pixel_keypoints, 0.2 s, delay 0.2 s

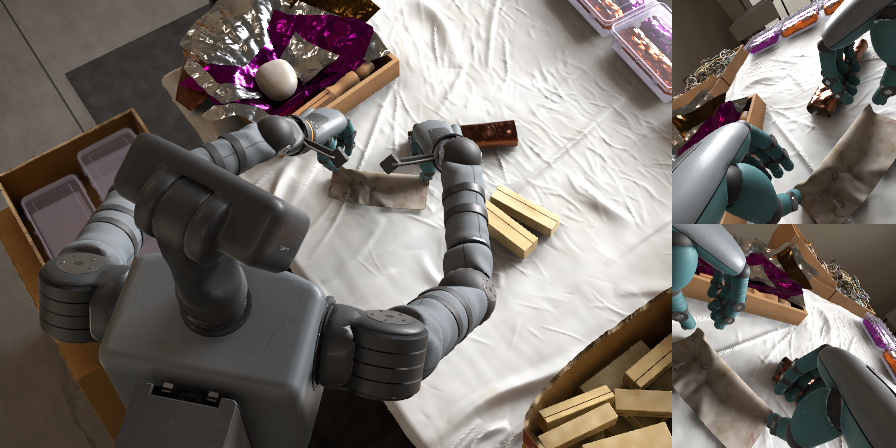R 145 -96 1885, -5 47 88, -16 -87 46, 20, tips 15 29 124, 21 64 125, 4 65 125, -13 65 122, -28 67 109. L 6 -114 1907, 18 50 85, -50 79 -36, 20, tips 15 -29 124, 21 -65 125, 4 -65 125, -13 -65 122, -27 -67 109. Camera 1605, -6 -53 -85

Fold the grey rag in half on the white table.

R605317463599398464593362465t500500500m500500500r500500500l500500500 L474297466481378468495346469t500500500i500499500m500500500r501500500l500500500
